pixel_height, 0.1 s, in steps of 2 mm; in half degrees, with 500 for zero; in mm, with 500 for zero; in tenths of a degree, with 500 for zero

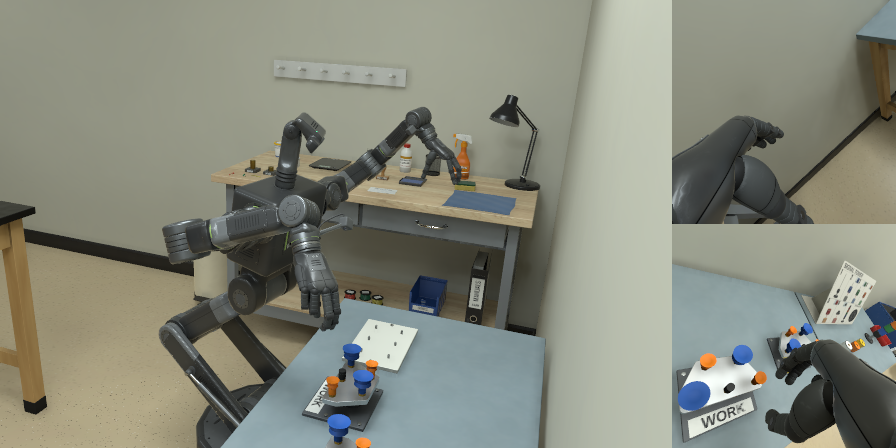R -3 580 1105, 0 100 0, 41 0 -91, 39, tips 15 20 124, 24 73 125, 7 74 125, -10 40 66, -21 39 59. L 383 508 2035, 0 100 0, -86 0 52, 96, tips 15 12 123, 21 -106 124, 4 -106 125, -13 -107 122, -28 -104 102. Base. Camera 1635, 1 32 95, 100 -4 0

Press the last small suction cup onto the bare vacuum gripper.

done
